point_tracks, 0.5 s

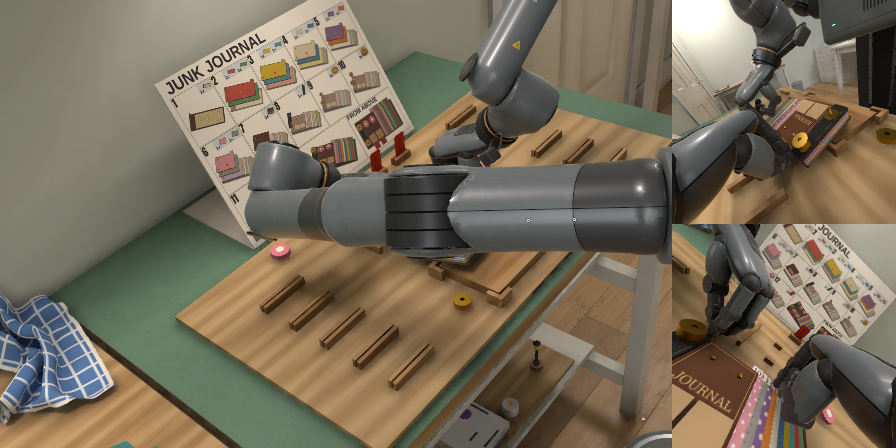R 189 -51 1239, 9 76 65, -77 -36 52, 0, tips 24 44 81, 24 48 124, 6 43 75, -13 40 67. L 96 15 1175, 47 77 43, -75 60 -27, 0, tips 16 -48 122, 24 -53 125, 6 -50 124, -13 -41 63. Base. Camera 1581, -14 -78 -61
0: (453.8, 128.3, 1.161)
1: (458.5, 193.2, 1.234)
2: (447.8, 189.0, 1.244)
3: (0.024, 0.044, 0.081)
4: (0.024, 0.048, 0.124)
5: (0.006, 0.043, 0.075)
6: (-0.013, 0.040, 0.067)
10: (363.0, 169.0, 1.124)
11: (393.9, 236.8, 1.173)
12: (403.5, 228.8, 1.178)
13: (0.016, -0.048, 0.122)
14: (0.024, -0.053, 0.125)
15: (0.006, -0.050, 0.124)
16: (-0.013, -0.041, 0.063)
base: (0.000, 0.000, 0.000)

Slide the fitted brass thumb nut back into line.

0: (455.9, 127.6, 1.158)
1: (460.4, 192.7, 1.230)
2: (449.7, 188.5, 1.241)
3: (0.024, 0.044, 0.080)
4: (0.023, 0.046, 0.124)
6: (-0.013, 0.040, 0.068)
10: (365.2, 168.9, 1.120)
11: (396.1, 236.9, 1.169)
12: (405.7, 228.8, 1.174)
13: (0.019, -0.060, 0.116)
14: (0.023, -0.042, 0.121)
15: (0.006, -0.042, 0.120)
16: (-0.013, -0.041, 0.059)
